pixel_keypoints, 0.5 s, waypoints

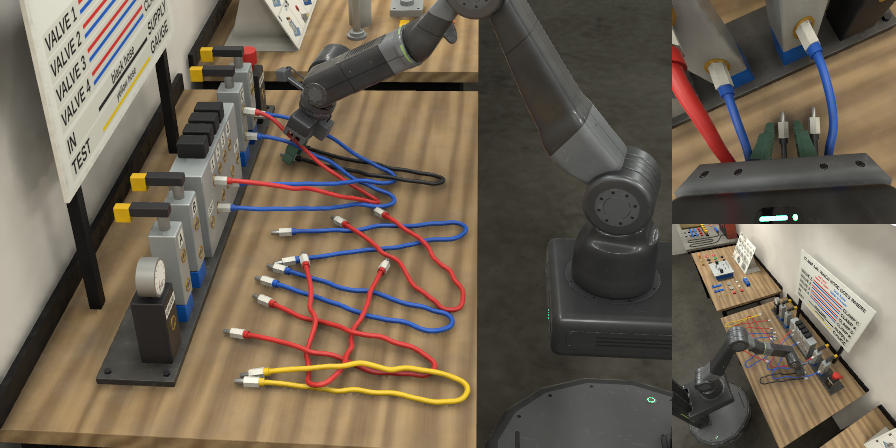R -86 -141 2080, -36 66 66, 45 -50 74, 27. Base. Camera 1025, -5 -84 -54

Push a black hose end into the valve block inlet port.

R481330498455404498466388498 B500500500
